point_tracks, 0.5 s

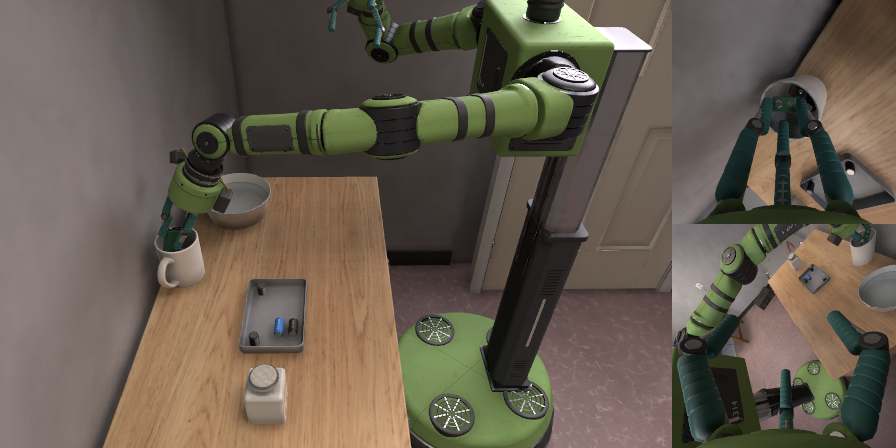R 47 -391 1015, -11 91 -40, -98 -3 21, 102. L -299 20 941, -46 71 53, 44 -33 83, 30. Camera 715, 0 -77 -63
0: (363.8, -14.9, 1.063)
1: (388.7, 26.7, 1.002)
2: (328.8, 29.8, 1.028)
10: (195.0, 185.5, 0.878)
11: (183.8, 229.3, 0.962)
12: (164.6, 238.7, 0.920)

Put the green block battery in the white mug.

0: (363.9, -14.9, 1.063)
1: (388.8, 26.7, 1.002)
2: (328.8, 29.8, 1.028)
10: (195.7, 190.0, 0.882)
11: (182.8, 234.0, 0.962)
12: (167.3, 241.8, 0.928)
